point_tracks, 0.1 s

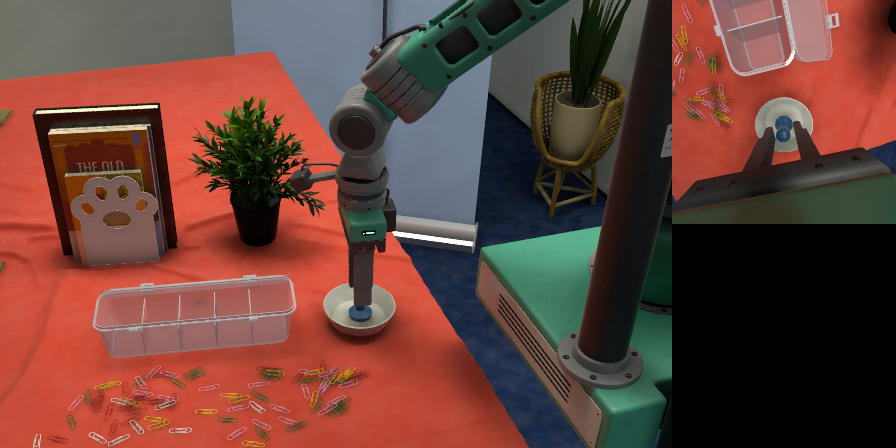R 34 90 1140, 0 84 54, -14 -53 83, 33. Camera 746, 0 -84 -54
0: (360.2, 215.0, 1.075)
1: (362.2, 298.1, 1.118)
2: (356.1, 275.8, 1.162)

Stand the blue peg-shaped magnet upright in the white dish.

0: (360.3, 209.3, 1.071)
1: (363.1, 296.3, 1.107)
2: (355.3, 267.8, 1.164)
